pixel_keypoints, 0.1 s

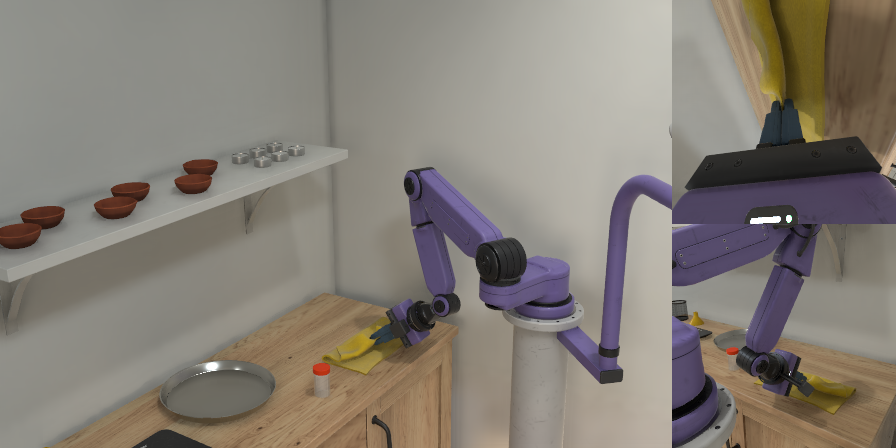R 102 267 1940, -65 42 63, 49 87 -7, 5. Camera 896, -3 -95 -31

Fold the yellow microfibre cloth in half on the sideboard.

R579642499541663499544673499
